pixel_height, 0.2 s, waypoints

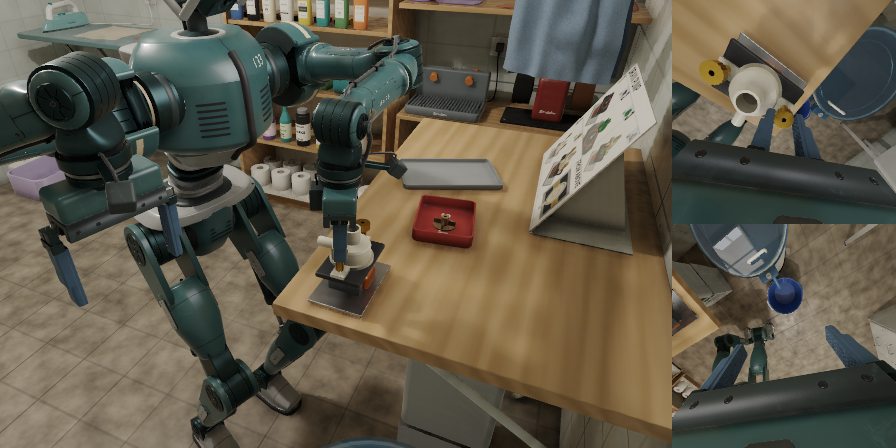R -244 346 445, 0 100 0, -65 0 -76, 110. L 5 445 622, 0 100 0, -3 0 -100, 26. Base. Camera 560, 0 54 84, 100 0 0

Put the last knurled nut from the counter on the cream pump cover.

R128266214 L338246114500562500489 B500500500
